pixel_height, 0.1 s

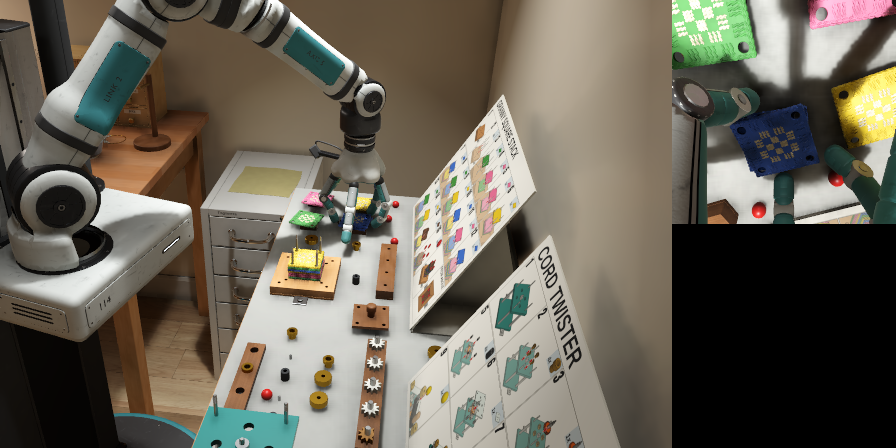R 58 635 1160, 0 100 0, 99 0 12, 69, tips 0 -42 147, 113 -37 129, 25 34 147, -25 35 147, -111 -36 131. Base. Camera 658, 1 49 87, 100 -3 0

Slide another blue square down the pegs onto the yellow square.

R355215022500500500495t500504500i500501500m497497500r503496500l499499499 B500500500
